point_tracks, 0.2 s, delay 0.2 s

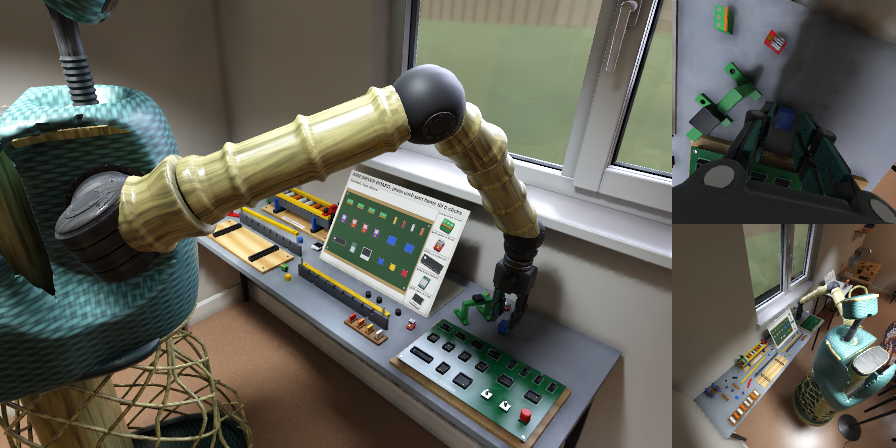R 421 224 1122, 1 88 47, 72 32 -62, 33. Base. Camera 1515, -1 -88 -47
0: (514.2, 273.4, 1.066)
1: (495.6, 309.1, 1.138)
2: (515.9, 318.6, 1.106)
base: (0.000, 0.000, 0.000)

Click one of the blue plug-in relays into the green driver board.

0: (513.1, 280.4, 1.075)
1: (494.7, 315.5, 1.148)
2: (514.8, 325.1, 1.115)
